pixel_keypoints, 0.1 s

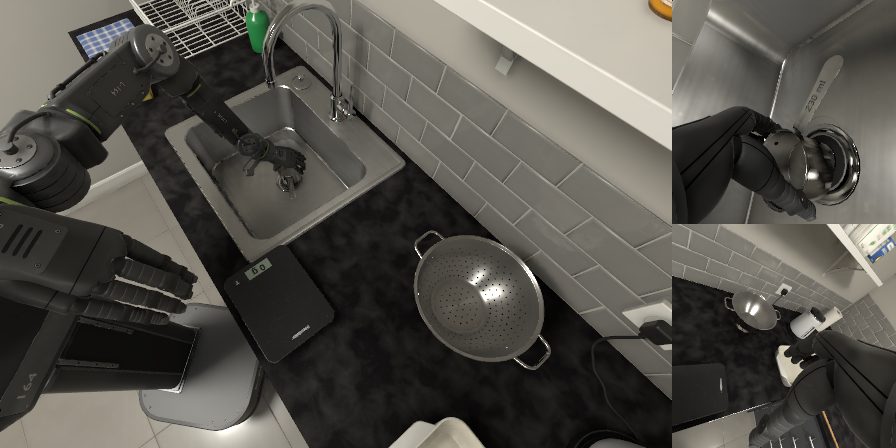R -190 49 296, 0 45 89, 99 12 -7, 81, tips 13 -10 103, 18 89 104, 3 89 105, -11 90 102, -24 88 86. L -155 -177 1029, 2 21 98, -100 -5 3, 75, tips 11 7 104, 17 -82 106, 4 -80 106, -11 -78 102, -23 -89 84. Camera 1609, -1 -45 -89

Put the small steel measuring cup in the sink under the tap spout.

R189484501 L446396500440418500465420500t501487502i499502501m500509500r500502500l500500500
